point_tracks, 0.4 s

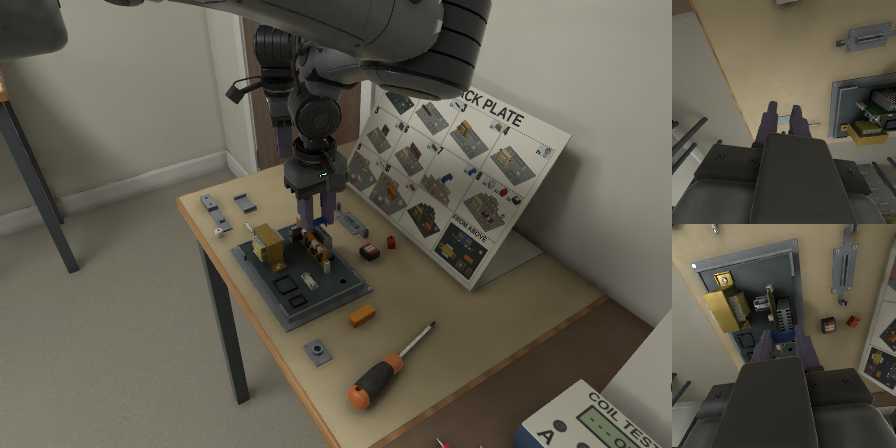R -33 -9 857, 0 78 63, 84 -34 42, 32. L -106 -156 1004, 0 78 63, 22 61 -76, 20. Base. Camera 630, 0 -78 -63
0: (314.6, 159.4, 0.781)
1: (303.4, 223.1, 0.846)
2: (328.7, 213.3, 0.867)
10: (279.2, 91.7, 0.929)
11: (284.8, 151.9, 0.989)
12: (282.2, 142.2, 1.020)
base: (0.000, 0.000, 0.000)

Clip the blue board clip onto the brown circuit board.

0: (314.8, 161.6, 0.784)
1: (305.3, 224.3, 0.850)
2: (327.3, 215.7, 0.869)
10: (279.1, 91.7, 0.929)
11: (284.8, 151.9, 0.989)
12: (282.1, 142.2, 1.019)
